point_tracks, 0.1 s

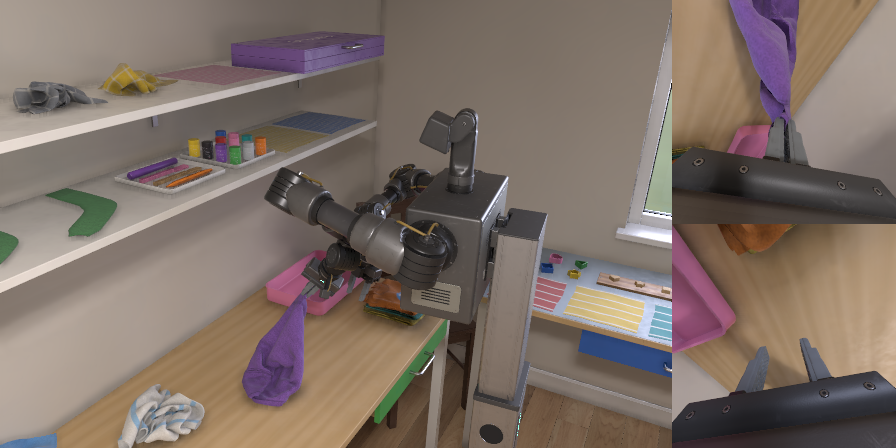R 67 233 2055, -28 89 36, 74 44 -51, 44. L -86 202 1813, -51 54 67, -79 -60 -12, 4. Base. Camera 1152, 2 -92 -38
0: (365.5, 261.4, 2.011)
1: (347.9, 287.7, 2.071)
2: (362.3, 297.2, 2.038)
10: (326.1, 271.7, 1.733)
11: (302.7, 289.0, 1.812)
12: (309.1, 293.7, 1.815)
base: (0.000, 0.000, 0.000)

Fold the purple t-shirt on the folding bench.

0: (365.6, 261.2, 2.011)
1: (348.0, 287.5, 2.071)
2: (362.3, 297.0, 2.039)
10: (325.9, 272.0, 1.732)
11: (302.9, 289.7, 1.812)
12: (308.3, 293.7, 1.814)
base: (-0.048, 0.000, -0.002)
